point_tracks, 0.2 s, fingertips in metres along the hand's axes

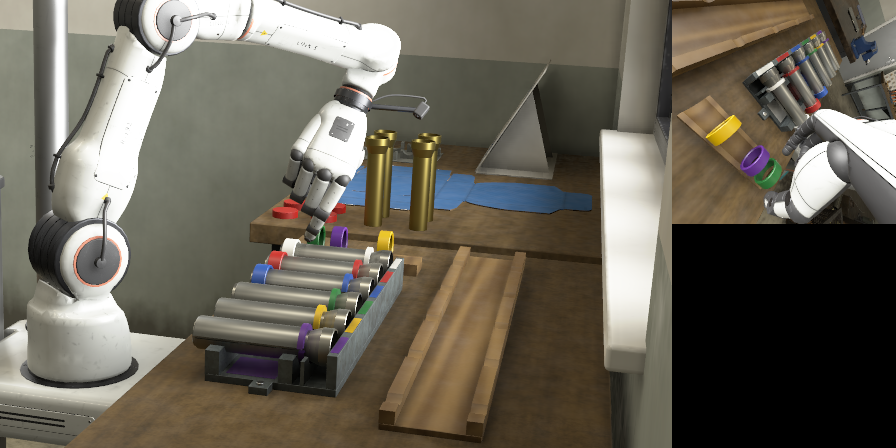R -30 -10 1895, -32 79 52, -22 47 -85, 45, tips 21 21 177, 21 112 178, 9 62 105, -14 57 94, -30 55 84. Camera 495, 5 -97 -23
0: (340.2, 158.8, 1.832)
1: (321.8, 208.3, 1.923)
2: (313.0, 226.3, 1.867)
3 thumb: (0.021, 0.021, 0.177)
4 index: (0.021, 0.112, 0.178)
5 middle: (0.009, 0.062, 0.105)
6 ring: (-0.014, 0.057, 0.094)
7 little: (-0.030, 0.055, 0.084)

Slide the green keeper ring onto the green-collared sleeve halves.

0: (339.7, 160.3, 1.833)
1: (321.4, 209.7, 1.924)
2: (312.5, 227.9, 1.868)
3 thumb: (0.021, 0.020, 0.177)
4 index: (0.021, 0.113, 0.178)
